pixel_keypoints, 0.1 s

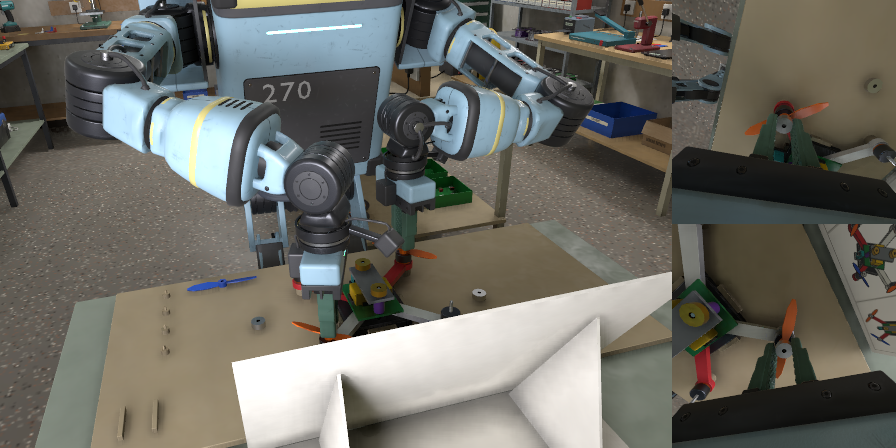R -9 131 726, 4 89 45, -9 45 -89, 20. L 115 26 923, 4 89 45, 42 40 -82, 19. Base. Camera 525, -4 -89 -45

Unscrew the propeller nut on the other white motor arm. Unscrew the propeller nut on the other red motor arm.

R488529499488636492496655507 L566424500573525508558519492 B500500500
